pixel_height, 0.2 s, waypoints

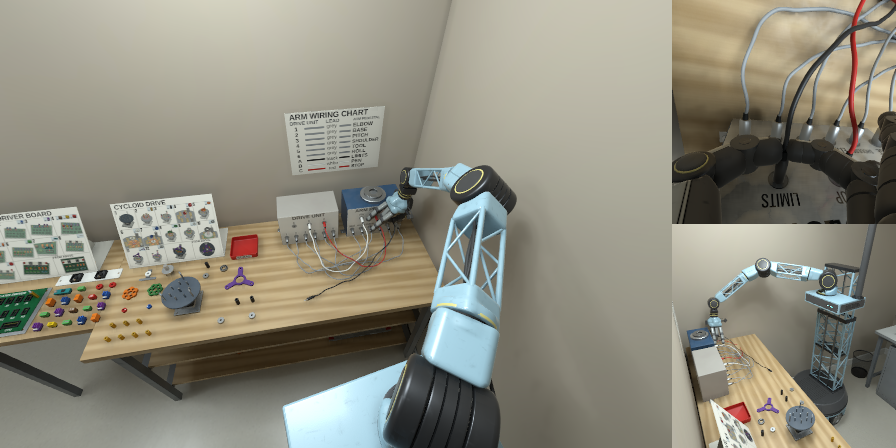R 263 963 966, -17 98 8, -95 -15 -28, 0, tips 0 -12 156, 30 106 171, 0 9 158, -30 104 172. Base. Camera 1075, 0 71 70, 100 0 0

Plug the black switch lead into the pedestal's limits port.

R389219116500500500500t500515491i500496503m500475483r500492504 B500500500
